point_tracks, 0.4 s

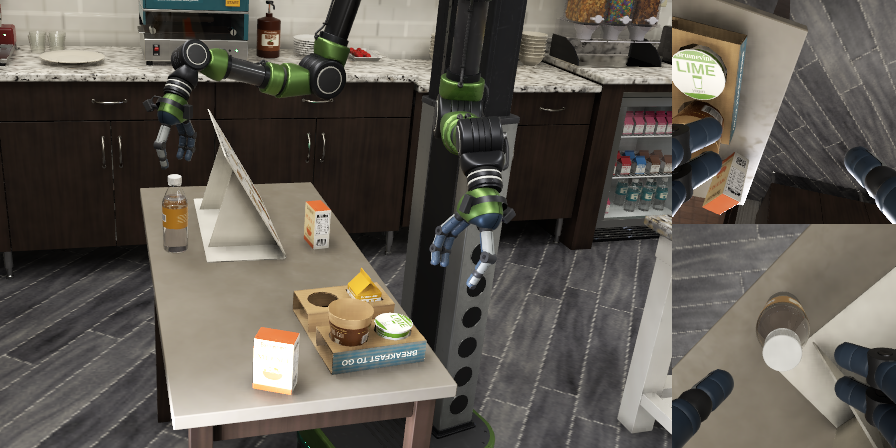R -378 -154 1816, -7 92 38, 39 -33 86, 62, tips 0 -40 145, 12 39 146, -12 39 146. L 213 78 1367, -33 92 22, 47 37 -80, 76, tips 0 47 145, 12 -46 147, -12 -46 147. Base. Camera 811, 6 -92 -38
0: (172.9, 107.0, 1.770)
1: (163.6, 161.8, 1.781)
2: (183.4, 152.7, 1.851)
3: (0.000, -0.040, 0.145)
4: (0.012, 0.039, 0.146)
5: (-0.012, 0.039, 0.146)
10: (481.2, 204.7, 1.341)
11: (472.5, 278.9, 1.329)
12: (440.0, 256.6, 1.406)
13: (0.000, 0.047, 0.145)
14: (0.012, -0.046, 0.147)
15: (-0.012, -0.046, 0.147)
base: (0.000, 0.000, 0.000)

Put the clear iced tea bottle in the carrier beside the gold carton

0: (172.9, 132.1, 1.790)
1: (161.2, 187.4, 1.793)
2: (185.5, 175.2, 1.880)
3: (0.000, -0.050, 0.145)
4: (0.012, 0.049, 0.146)
5: (-0.012, 0.049, 0.146)
10: (481.2, 204.6, 1.341)
11: (472.5, 278.9, 1.329)
12: (439.9, 256.5, 1.406)
